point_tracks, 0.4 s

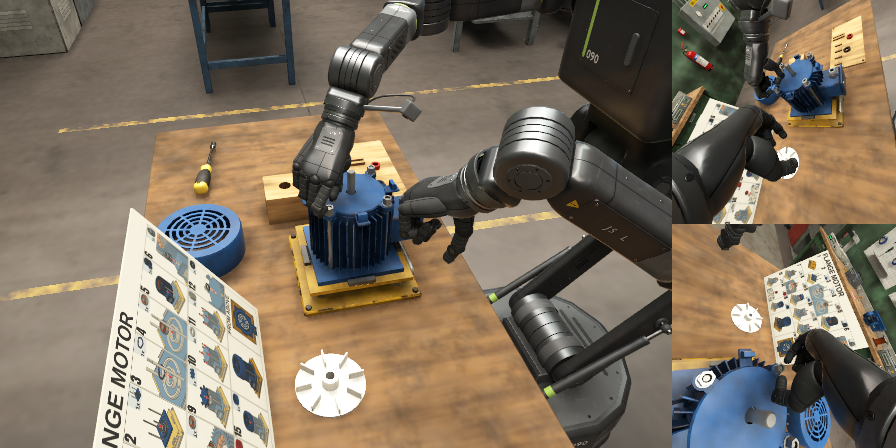R -16 -26 833, -10 73 67, -40 59 -70, 11, tips 17 27 106, 18 64 107, 6 43 74, -10 40 66, -21 39 60. L 132 28 683, 1 77 64, 72 43 -54, 22, tips 15 -21 124, 15 -72 125, 6 -44 74, -10 -40 66, -21 -39 59. Base. Camera 702, -1 -77 -64
0: (332.2, 146.6, 0.752)
1: (329.0, 201.8, 0.844)
2: (321.2, 212.6, 0.822)
3: (0.017, 0.027, 0.106)
4: (0.018, 0.064, 0.107)
5: (0.006, 0.043, 0.074)
6: (-0.010, 0.040, 0.066)
7: (-0.021, 0.039, 0.060)
10: (443.2, 170.0, 0.606)
11: (445.0, 251.0, 0.672)
12: (419.5, 237.0, 0.694)
13: (0.015, -0.021, 0.124)
14: (0.015, -0.072, 0.125)
15: (0.006, -0.044, 0.074)
16: (-0.010, -0.040, 0.066)
17: (-0.021, -0.039, 0.059)
base: (0.000, 0.000, 0.000)

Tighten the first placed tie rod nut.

0: (332.1, 150.8, 0.756)
1: (329.1, 205.5, 0.847)
2: (321.2, 215.7, 0.826)
3: (0.017, 0.029, 0.106)
4: (0.018, 0.065, 0.107)
10: (443.2, 170.1, 0.606)
11: (445.1, 251.1, 0.672)
12: (419.5, 237.0, 0.694)
14: (0.015, -0.073, 0.125)
15: (0.006, -0.044, 0.075)
